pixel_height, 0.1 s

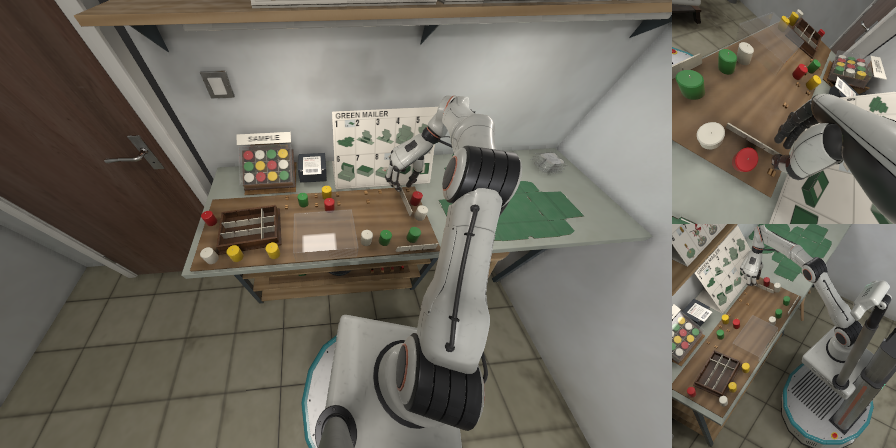R 271 628 657, 15 99 2, -98 15 -14, 20, tips 21 46 177, 33 87 179, 9 87 178, -14 57 94, -30 56 84. Camera 697, 0 81 59, 100 0 0

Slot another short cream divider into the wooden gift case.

R401188044500500500501t500500500m500500500r500500499l500500500
